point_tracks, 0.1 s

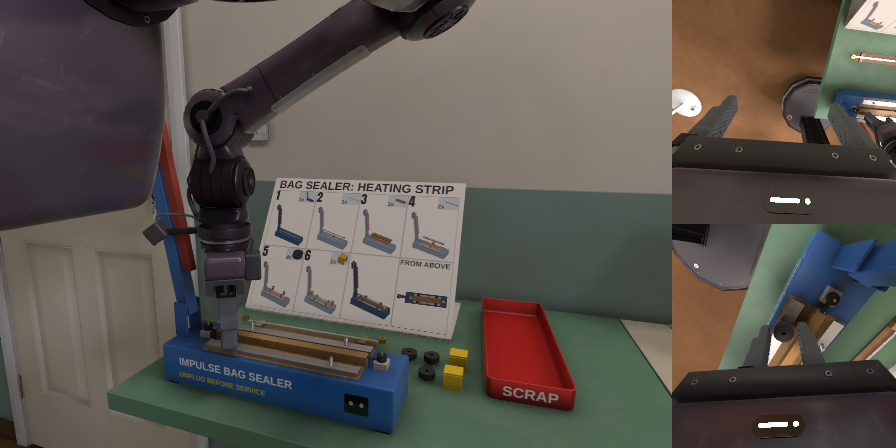R -146 150 585, 0 98 18, -20 -18 96, 32. L -388 -153 789, 0 98 18, 94 6 -33, 110. Base. Camera 341, 0 -98 -18
0: (224.8, 246.8, 0.563)
1: (228.2, 339.8, 0.560)
2: (229.5, 324.0, 0.610)
10: (120.0, 72.9, 0.767)
11: (154.0, 140.4, 0.767)
12: (99.6, 140.7, 0.811)
base: (0.000, 0.000, 0.000)

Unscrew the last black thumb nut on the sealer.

0: (225.2, 247.2, 0.563)
1: (219.9, 340.3, 0.560)
2: (237.7, 324.5, 0.609)
10: (119.9, 73.1, 0.767)
11: (153.9, 140.6, 0.767)
12: (99.6, 140.8, 0.811)
